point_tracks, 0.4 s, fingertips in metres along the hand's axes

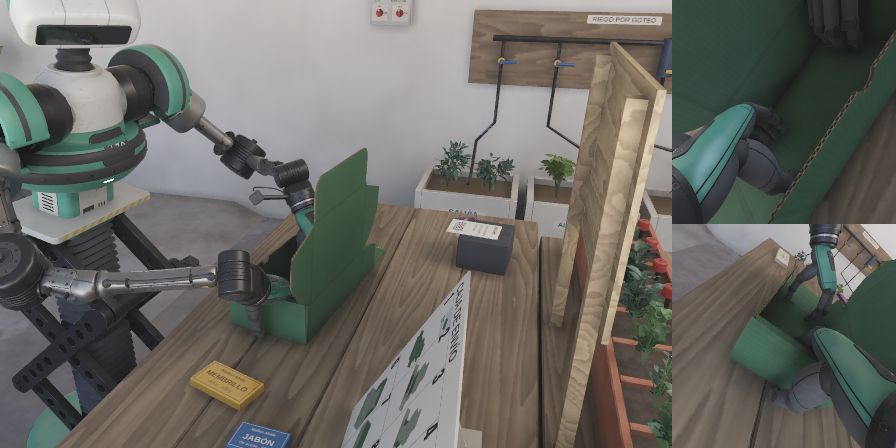R -128 183 1074, 0 83 56, 40 -51 76, 31, tips 15 24 124, 21 70 125, 4 70 125, -12 71 122, -27 72 109. L -44 105 1254, 0 91 41, -62 -32 71, 62, tips 15 -8 124, 21 -85 125, 4 -85 125, -13 -86 122, -28 -88 109. Base. Camera 1406, 0 -91 -41
0: (261.7, 270.9, 1.007)
1: (259.1, 330.7, 1.054)
2: (272.6, 313.0, 1.094)
3 thumb: (0.015, 0.024, 0.124)
4 index: (0.021, 0.070, 0.125)
5 middle: (0.004, 0.070, 0.125)
6 ring: (-0.012, 0.071, 0.122)
7 little: (-0.027, 0.072, 0.109)
10: (313.6, 220.7, 1.205)
11: (303.6, 264.4, 1.283)
12: (326.2, 278.7, 1.225)
13 thumb: (0.015, -0.008, 0.124)
14 index: (0.021, -0.085, 0.125)
15 middle: (0.004, -0.085, 0.125)
16 ring: (-0.013, -0.086, 0.122)
17 little: (-0.028, -0.088, 0.109)
base: (0.000, 0.000, 0.000)

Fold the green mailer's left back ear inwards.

0: (255.2, 231.0, 0.995)
1: (247.6, 299.0, 1.022)
2: (270.9, 282.1, 1.073)
3 thumb: (0.015, 0.016, 0.124)
4 index: (0.021, 0.078, 0.125)
5 middle: (0.004, 0.078, 0.125)
6 ring: (-0.012, 0.079, 0.122)
7 little: (-0.027, 0.080, 0.109)
10: (315.2, 217.0, 1.210)
11: (306.2, 260.8, 1.288)
12: (325.8, 275.6, 1.225)
14 index: (0.022, -0.085, 0.125)
15 middle: (0.005, -0.086, 0.125)
